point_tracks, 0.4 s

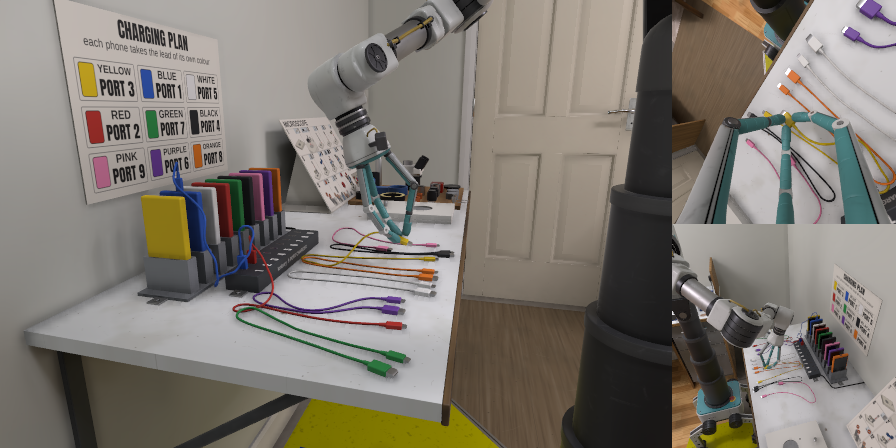R 123 14 811, 43 89 17, -88 37 28, 12, tips 0 -4 199, 12 13 201, -11 11 201. Base. Camera 286, -2 -97 -25
0: (374.9, 171.5, 0.791)
1: (409.8, 227.1, 0.806)
2: (393.6, 233.6, 0.815)
3: (0.000, -0.004, 0.199)
4: (0.012, 0.013, 0.201)
5: (-0.011, 0.011, 0.201)
base: (0.000, 0.000, 0.000)

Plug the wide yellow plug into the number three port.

0: (364.4, 158.8, 0.773)
1: (376.4, 223.7, 0.801)
2: (365.6, 224.3, 0.806)
4: (-0.002, 0.012, 0.197)
5: (0.003, 0.010, 0.197)
